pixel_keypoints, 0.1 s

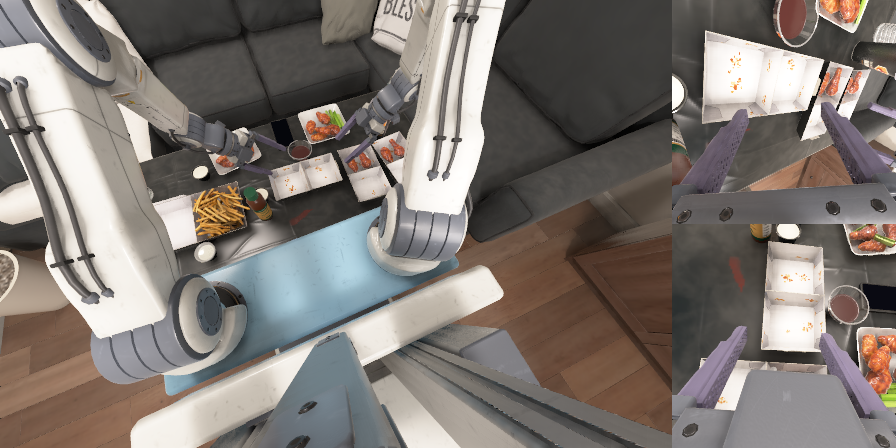R 25 -240 704, -62 42 67, -30 -91 30, 80. L -193 -202 708, 60 6 80, 56 -74 -36, 80. Camera 745, 0 -36 -93

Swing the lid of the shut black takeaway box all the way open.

done
